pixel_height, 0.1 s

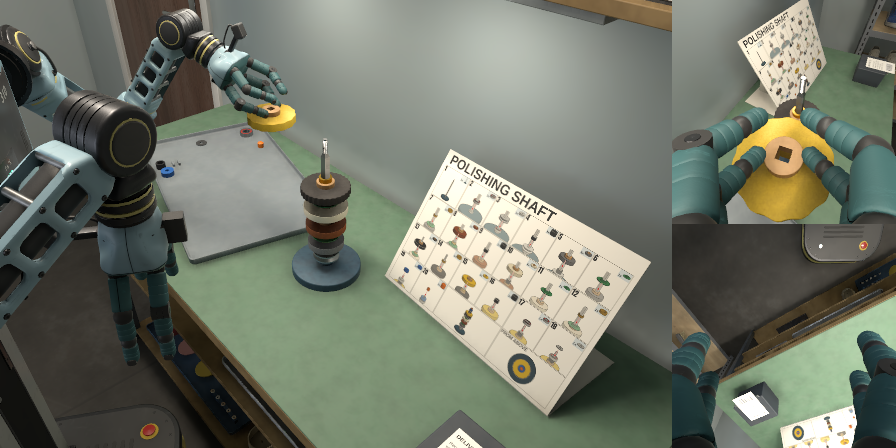R -208 459 452, 0 100 0, -20 0 98, 112, tips 19 -66 131, 19 66 131, -19 66 131, -19 -66 131. L -122 453 993, 79 50 -35, -41 0 -91, 24, tips 19 20 131, 19 -20 131, -19 -23 131, -19 23 131. Base. Camera 812, 0 60 80, 100 0 0

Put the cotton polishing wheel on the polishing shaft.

R152305352 L278098374500512500501t500500500i500499500m500517494r500483495 B500500500
